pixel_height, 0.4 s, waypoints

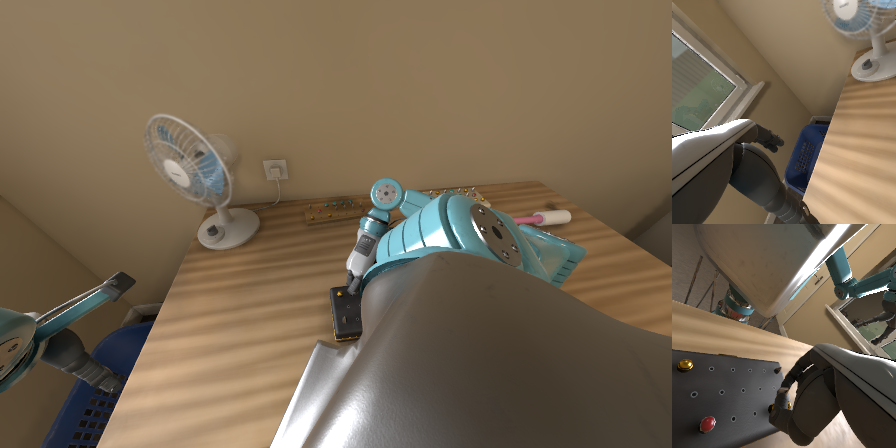R 56 467 301, -4 100 -5, -58 -6 -81, 1, tips 17 35 106, 18 57 108, 7 45 63. L -335 336 99, 0 100 0, 93 0 -38, 96, tips 15 12 123, 21 -106 124, 4 -106 125. Base. Head -68 42. Camera 561, 0 67 75, 100 0 0

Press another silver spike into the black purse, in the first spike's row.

R367309074500467499499t501506498i500495497m500500500 L081363225500500500500 B500500500 E501500
